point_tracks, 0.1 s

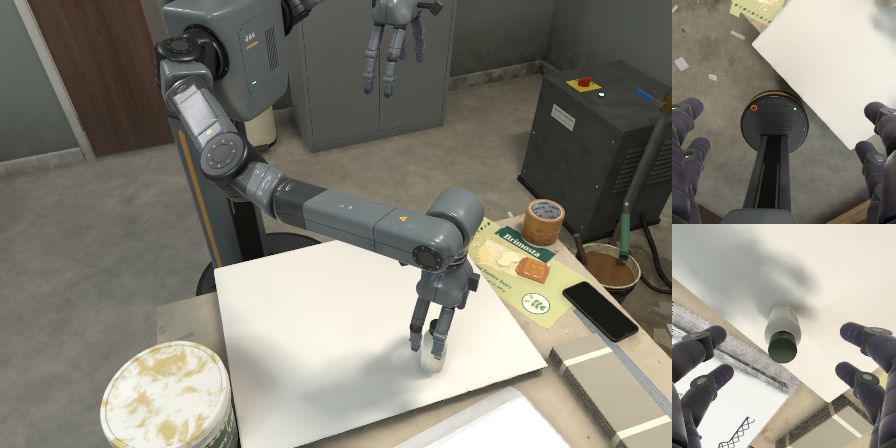R 199 189 970, 5 75 66, 47 -60 64, 110, tips 22 -65 176, 22 64 176, -22 64 176, -22 -64 176. L 128 -329 1078, 5 75 66, -47 60 -64, 151, tips 22 88 176, 22 -88 176, -22 -88 176, -22 88 176. Camera 967, -5 -75 -66
0: (444.2, 279.2, 0.890)
1: (426.3, 346.9, 0.928)
2: (449.3, 297.9, 1.011)
3: (0.022, -0.065, 0.176)
4: (0.022, 0.064, 0.176)
5: (-0.022, 0.064, 0.176)
6: (-0.022, -0.064, 0.176)
10: (396.3, 11.6, 0.999)
11: (377.9, 86.2, 1.023)
12: (409.7, 53.8, 1.134)
13: (0.022, 0.088, 0.176)
14: (0.022, -0.088, 0.176)
15: (-0.022, -0.088, 0.176)
16: (-0.022, 0.088, 0.176)

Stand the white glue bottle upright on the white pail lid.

0: (442.6, 290.6, 0.910)
1: (425.2, 356.5, 0.947)
2: (447.9, 307.5, 1.031)
3: (0.022, -0.064, 0.176)
10: (396.4, 11.8, 0.999)
11: (377.9, 86.4, 1.023)
12: (409.8, 53.9, 1.133)
